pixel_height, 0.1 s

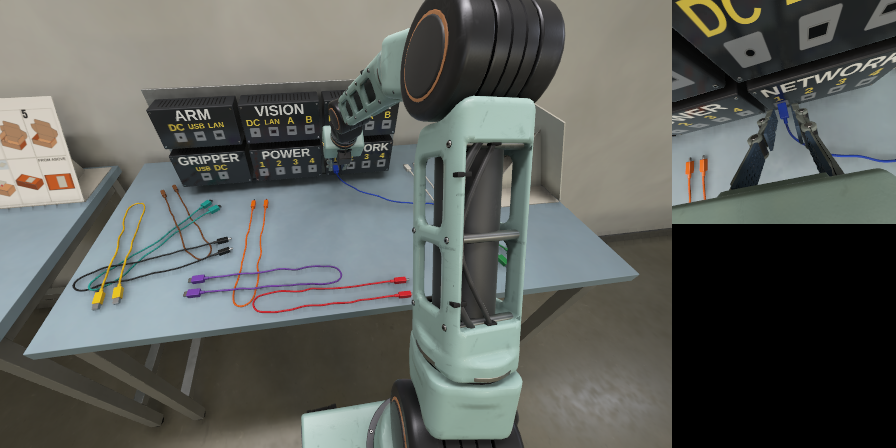R 4 460 712, -8 81 58, 99 0 13, 27. Base. Head -8 45. Camera 558, 0 71 71, 100 0 0

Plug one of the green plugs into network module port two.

R343161122499514500500 E500501
